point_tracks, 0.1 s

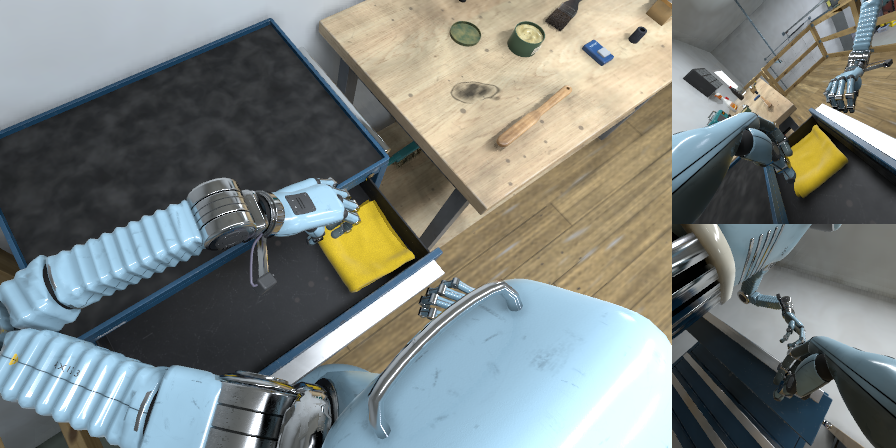R 184 175 837, -69 -2 72, -59 -56 -58, 6, tips 17 77 126, 25 99 127, 6 100 127, -11 101 123, -28 104 106. L -22 16 731, -15 42 89, -86 39 -33, 25, tips 16 -68 126, 24 -110 127, 7 -110 127, -11 -111 123, -28 -113 106. Camera 1709, 9 -40 -91
0: (487.0, 323.7, 0.750)
1: (432.1, 314.9, 0.845)
2: (425.9, 309.1, 0.830)
3: (0.017, 0.077, 0.126)
4: (0.025, 0.099, 0.127)
5: (0.006, 0.100, 0.127)
6: (-0.011, 0.101, 0.123)
7: (-0.028, 0.104, 0.106)
10: (332.7, 199.5, 0.624)
11: (310.8, 237.8, 0.723)
12: (333.6, 227.2, 0.739)
13: (0.016, -0.068, 0.126)
14: (0.024, -0.110, 0.127)
15: (0.007, -0.110, 0.127)
16: (-0.011, -0.111, 0.123)
17: (-0.028, -0.113, 0.106)

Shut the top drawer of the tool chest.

0: (479.3, 314.2, 0.755)
1: (424.9, 305.9, 0.848)
2: (420.0, 301.2, 0.836)
3: (0.017, 0.081, 0.125)
4: (0.025, 0.098, 0.127)
5: (0.006, 0.099, 0.127)
10: (332.9, 199.4, 0.624)
11: (310.9, 237.8, 0.724)
12: (333.8, 227.2, 0.739)
14: (0.024, -0.109, 0.127)
